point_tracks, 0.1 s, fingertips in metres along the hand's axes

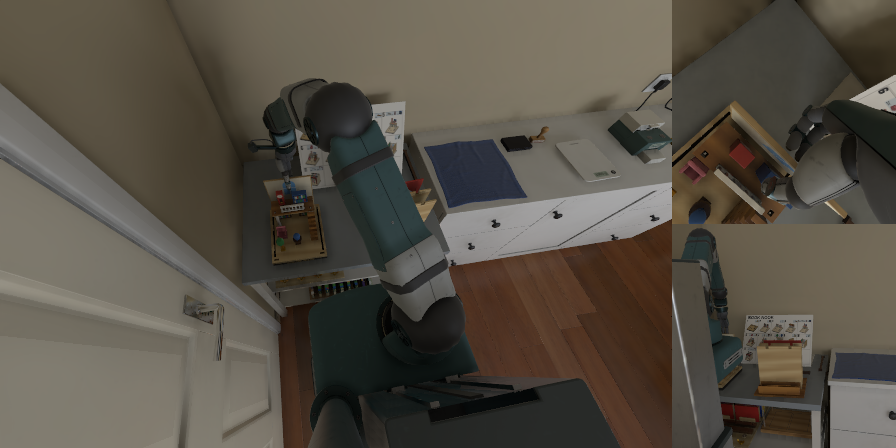R -157 -130 869, 13 90 41, -17 -38 91, 24, tips 15 34 124, 23 72 99, 5 74 105. Base. Head -10 61. Camera 1652, 0 -49 -87
0: (279.7, 146.8, 0.820)
1: (287.6, 185.5, 0.849)
2: (287.5, 182.2, 0.889)
3 thumb: (0.015, 0.034, 0.124)
4 index: (0.023, 0.072, 0.099)
5 middle: (0.005, 0.074, 0.105)
base: (0.000, 0.000, 0.000)
head: (-0.167, 1.058)

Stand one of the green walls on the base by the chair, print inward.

0: (279.6, 146.4, 0.821)
1: (287.6, 185.1, 0.850)
2: (287.5, 181.8, 0.890)
3 thumb: (0.015, 0.034, 0.125)
4 index: (0.023, 0.071, 0.099)
5 middle: (0.005, 0.073, 0.105)
head: (-0.164, 1.058)
